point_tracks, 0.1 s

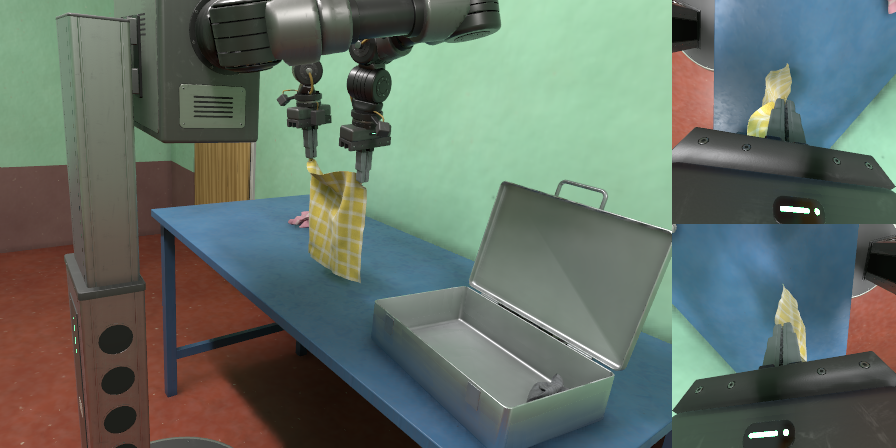R 61 -109 1170, -4 90 43, -83 20 -52, 2. L -65 -186 1332, 3 94 34, 74 -25 63, 2. Base. Camera 541, 8 -95 -29
0: (365.3, 124.1, 1.119)
1: (365.4, 174.8, 1.175)
2: (357.9, 176.2, 1.164)
10: (307.9, 105.3, 1.290)
11: (313.3, 151.3, 1.338)
12: (306.8, 152.7, 1.325)
base: (0.000, 0.000, 0.000)

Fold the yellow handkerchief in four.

0: (363.4, 118.4, 1.112)
1: (364.6, 170.4, 1.164)
2: (357.6, 171.7, 1.154)
10: (307.2, 107.1, 1.289)
11: (312.5, 153.1, 1.338)
12: (304.8, 154.5, 1.323)
